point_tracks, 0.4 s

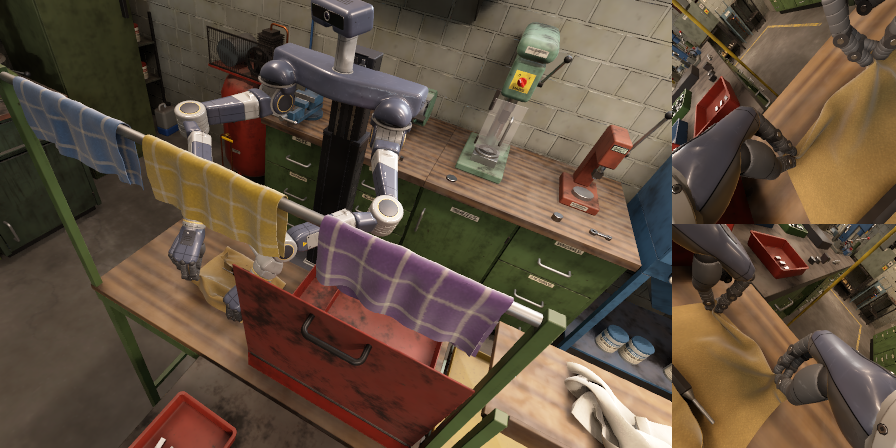R -391 138 1000, -15 76 63, -13 62 -77, 0, tips 17 45 121, 23 57 125, 6 54 124, -10 43 56, -22 42 51. L -262 243 967, -17 75 64, 68 -38 62, 0, tips 15 -36 126, 24 -47 125, 8 -48 126, -9 -40 59, -21 -40 54. Base. Camera 873, 15 -73 -66
0: (189.9, 241.3, 0.924)
1: (196.1, 270.0, 1.007)
2: (193.0, 275.2, 0.992)
3: (0.017, 0.045, 0.121)
4: (0.023, 0.057, 0.125)
5: (0.006, 0.054, 0.124)
6: (-0.010, 0.043, 0.056)
7: (-0.022, 0.042, 0.051)
10: (237.4, 284.8, 0.890)
11: (240.6, 311.2, 0.973)
12: (234.3, 315.2, 0.960)
13: (0.015, -0.036, 0.126)
14: (0.024, -0.047, 0.125)
15: (0.008, -0.048, 0.126)
16: (-0.009, -0.040, 0.059)
17: (-0.021, -0.040, 0.054)
base: (0.000, 0.000, 0.000)

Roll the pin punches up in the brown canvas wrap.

0: (189.8, 240.6, 0.922)
1: (196.0, 269.5, 1.006)
2: (192.9, 274.7, 0.991)
3: (0.017, 0.057, 0.116)
4: (0.021, 0.047, 0.121)
5: (0.006, 0.047, 0.120)
6: (-0.010, 0.042, 0.056)
7: (-0.021, 0.042, 0.051)
10: (240.8, 279.8, 0.886)
11: (243.4, 307.2, 0.968)
12: (237.0, 311.0, 0.956)
13: (0.018, -0.064, 0.114)
14: (0.020, -0.038, 0.121)
15: (0.004, -0.037, 0.119)
16: (-0.010, -0.041, 0.057)
17: (-0.021, -0.041, 0.051)
